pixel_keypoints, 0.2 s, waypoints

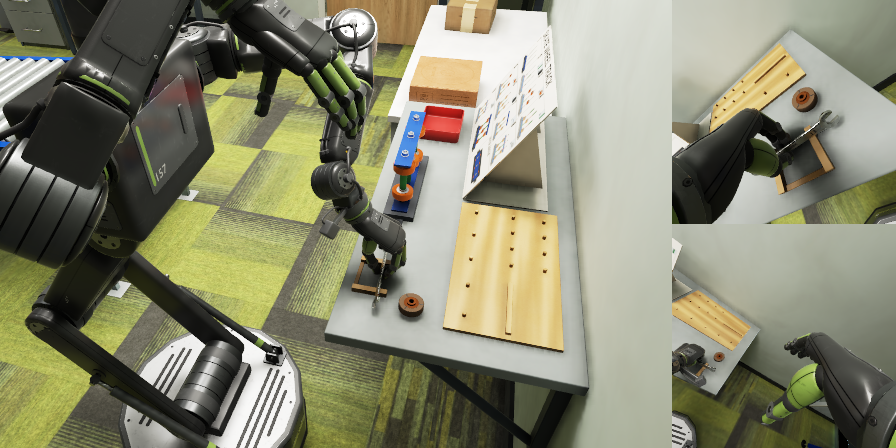R -33 -131 625, 3 74 67, 96 16 -22, 96, tips 15 -12 123, 21 106 124, 4 106 125, -13 107 122, -28 104 102. L 92 92 1063, -1 73 68, -97 -17 18, 1, tips 15 -38 124, 23 -54 125, 6 -54 124, -10 -43 56, -22 -42 51. Base. Camera 1599, -3 -75 -67

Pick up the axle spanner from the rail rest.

R464181500 L527500511540568500546566498t500494498i500502499m500503499r500500500l500500500 B500500500
